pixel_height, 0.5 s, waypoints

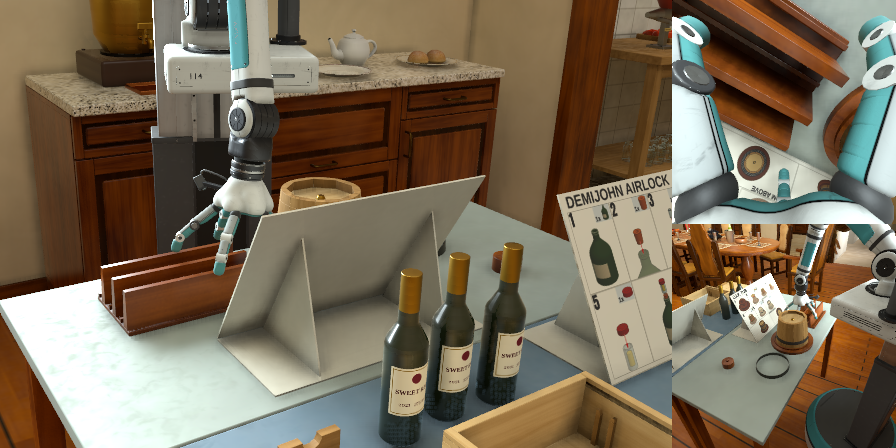R -159 548 1270, -11 99 -11, 98 13 14, 158, tips 0 -108 135, 103 -33 134, 63 87 135, -63 87 135, -102 -33 135. Base. Camera 624, 1 35 94, 100 -4 0

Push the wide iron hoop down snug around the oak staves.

R236260069500500500500t500500500i500500500m500499501r500499501l501500500 B500500500
